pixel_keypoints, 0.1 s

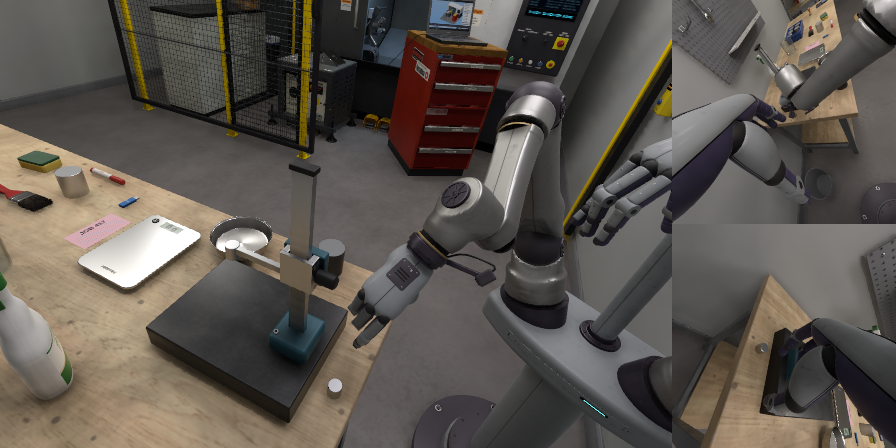R 58 169 596, -30 61 73, -69 39 -62, 38, tips 17 9 137, 26 91 138, 5 36 99, -11 30 89. L 388 -1 465, -9 80 59, 99 3 12, 106, tips 17 12 136, 28 -115 137, 5 -116 138, -18 -116 134. Camera 1496, 9 -80 -59

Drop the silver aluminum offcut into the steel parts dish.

R555642467530669472510698475t500503500i500497500m500500500r500500500 L850369500831499500747495500
